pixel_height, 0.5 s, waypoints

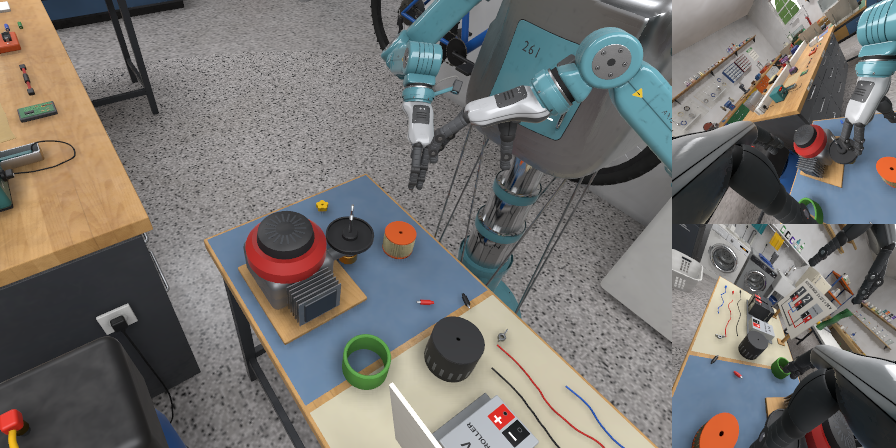R 196 578 724, -1 100 -8, -9 -8 -99, 96, tips 15 -11 124, 21 103 125, 4 104 125. L 235 416 553, -8 100 2, 99 9 -10, 96, tips 15 12 123, 21 -106 124, 4 -106 125. Base. Camera 846, 3 72 69, 100 -4 0

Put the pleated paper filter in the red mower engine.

R415167267t500500500i500501500m500500500 L494172431500524502500 B500500500
